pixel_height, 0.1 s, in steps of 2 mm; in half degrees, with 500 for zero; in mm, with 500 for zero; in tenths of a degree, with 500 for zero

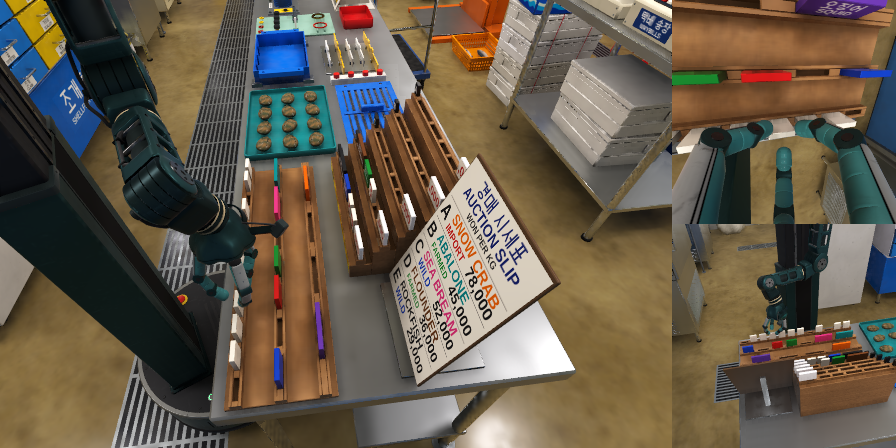R -185 535 322, 3 97 -26, -40 -22 -89, 29, tips 0 -23 153, 20 11 153, -20 11 153. Base. Camera 1411, -2 75 66, 100 3 0

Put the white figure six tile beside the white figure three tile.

R239296429500500500496t500503500i497498500m503498500 B500500500
